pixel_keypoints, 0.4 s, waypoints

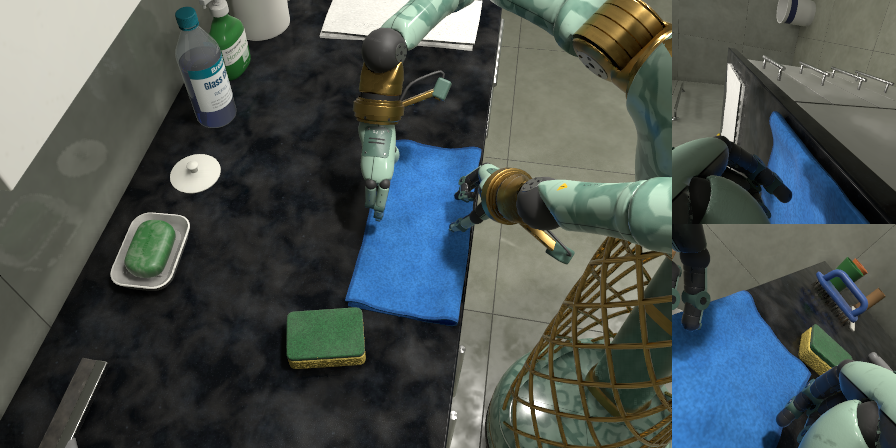R 64 -34 863, 7 59 80, -22 79 -57, 26, tips 12 13 104, 13 66 105, 5 37 62. L 166 -21 845, -48 41 78, -22 80 -56, 26, tips 13 -12 105, 13 -65 105, 5 -36 62. Camera 724, -7 -59 -81

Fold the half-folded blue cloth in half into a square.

R542398532547464528541502529t500500500i500500500m500500501 L677439533617516531619480527t500500500i500499501m500500500
